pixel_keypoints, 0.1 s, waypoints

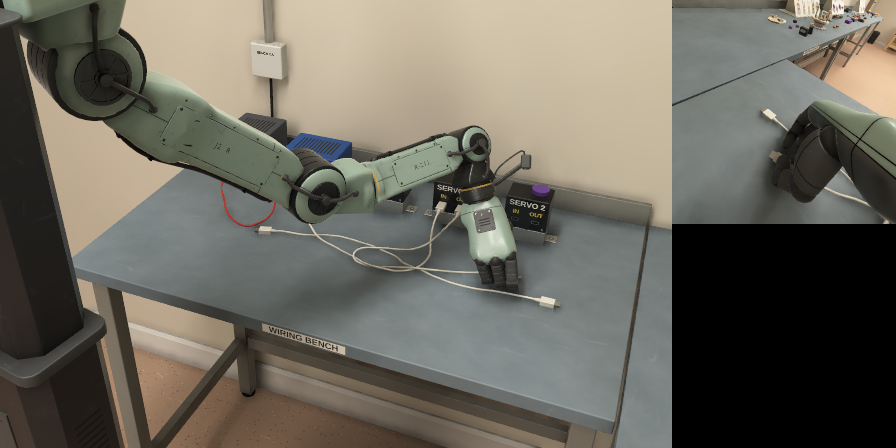R 330 100 1424, 35 71 62, -5 67 -74, 5, tips 22 39 129, 24 74 130, 8 52 90, -13 48 80. Base. Camera 861, 0 -84 -54

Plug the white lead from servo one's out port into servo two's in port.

R656511500669568502670587498t500500500i500500500m500500500r500500500 B504500496
